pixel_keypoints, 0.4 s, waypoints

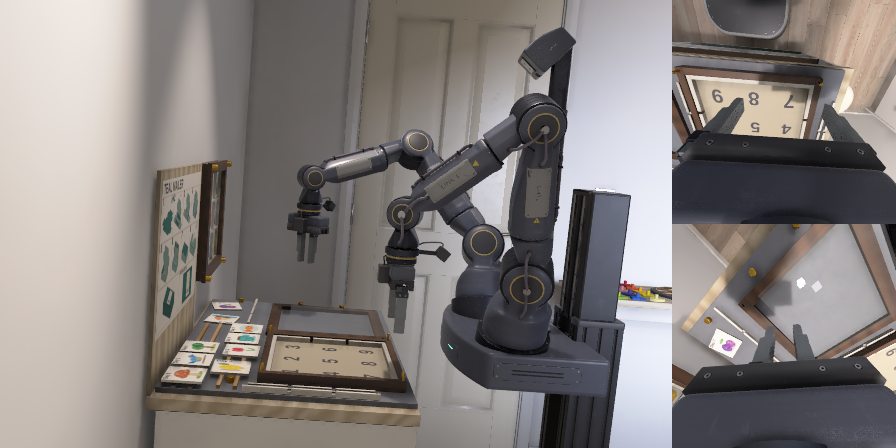R -83 94 1908, -7 99 11, 82 13 -56, 24. L 124 198 1435, -8 99 12, 2 12 -99, 110. Base. Camera 1332, 8 -99 -11

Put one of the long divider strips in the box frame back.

R434516492423579487439582497 L566575484565674483558648485 B500500500
